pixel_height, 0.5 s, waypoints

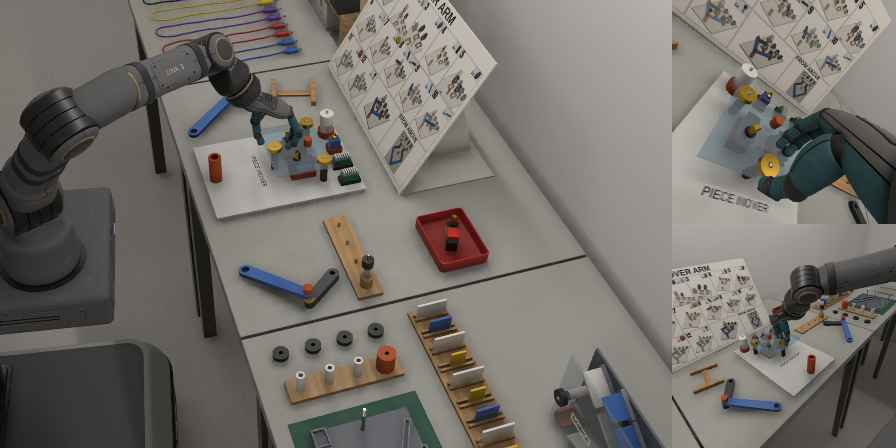R -71 1058 1270, -1 100 -1, 100 1 0, 37, tips 13 14 104, 18 64 105, 3 64 105. Camera 1134, 3 71 71, 100 -4 0

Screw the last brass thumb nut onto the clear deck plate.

R273139078501404500501t500500500i500500500m500500500
